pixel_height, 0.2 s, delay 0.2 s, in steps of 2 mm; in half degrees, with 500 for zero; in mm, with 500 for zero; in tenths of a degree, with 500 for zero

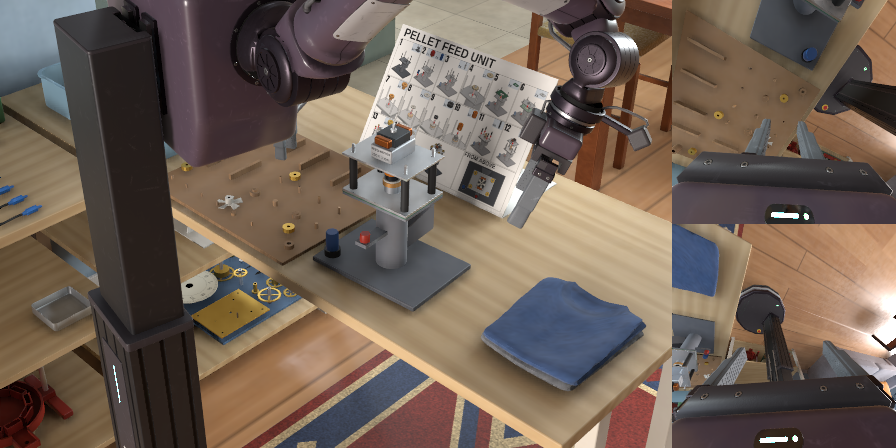R 233 705 1124, -40 92 -5, -24 -16 -96, 110. L -110 952 1713, 0 100 0, -36 -1 -93, 38. Base. Camera 1914, -1 55 84, 100 1 0

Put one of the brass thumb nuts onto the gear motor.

R522198604500500500500 L282153474501488500500 B500500500
